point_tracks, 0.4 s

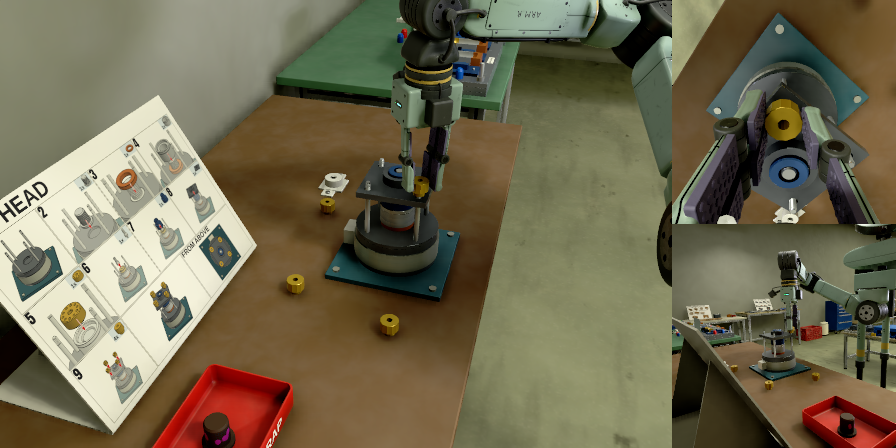R 125 -71 940, 0 84 55, -93 20 -30, 26. Base. Camera 643, -1 -84 -55
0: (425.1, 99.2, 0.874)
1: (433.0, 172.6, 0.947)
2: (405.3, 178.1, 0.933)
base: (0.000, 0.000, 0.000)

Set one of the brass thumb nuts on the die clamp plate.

0: (424.9, 100.4, 0.876)
1: (431.0, 179.0, 0.935)
2: (407.7, 174.1, 0.948)
